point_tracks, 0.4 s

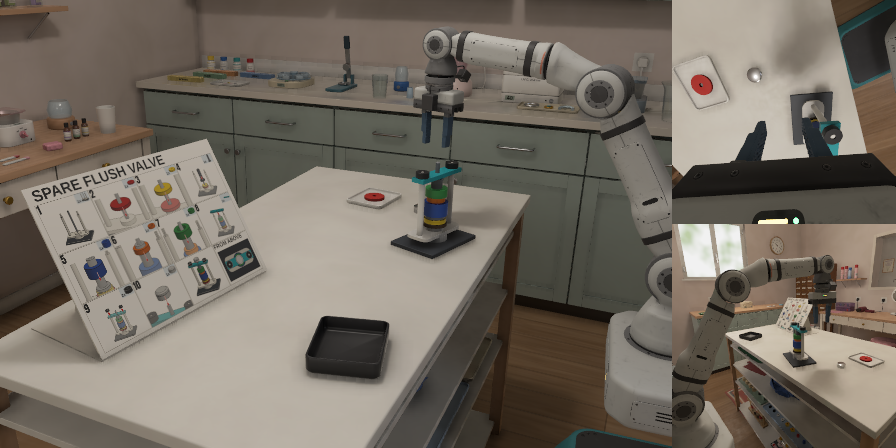R 238 -200 1604, -1 93 36, 72 26 -65, 46. Base. Camera 597, 0 -93 -35
0: (438.2, 88.4, 1.561)
1: (423.9, 136.6, 1.626)
2: (446.5, 141.5, 1.583)
base: (0.000, 0.000, 0.000)

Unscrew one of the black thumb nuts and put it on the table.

0: (450.2, 90.8, 1.505)
1: (434.4, 140.8, 1.570)
2: (459.2, 146.0, 1.525)
base: (0.000, 0.000, -0.001)
